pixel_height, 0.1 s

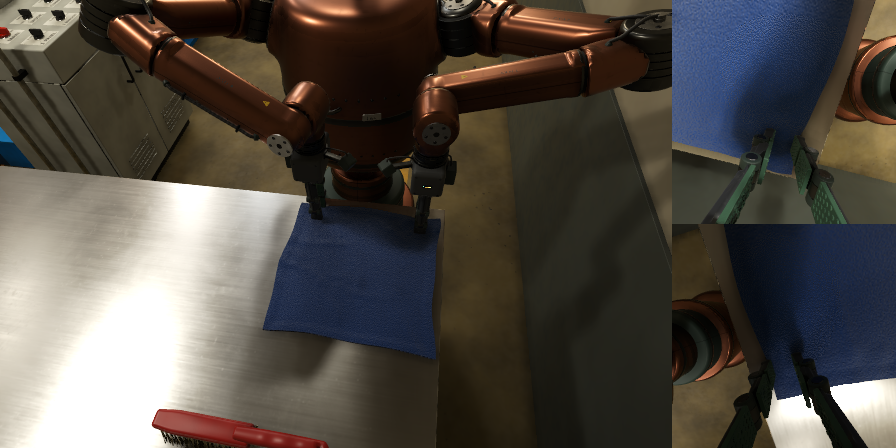R -84 735 635, 0 100 0, -19 0 -98, 28. L 141 735 587, 0 100 0, 18 0 98, 27. Camera 759, -5 78 62, 100 6 0

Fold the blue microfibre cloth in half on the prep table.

R316210019500500500490 L420223019501500500491
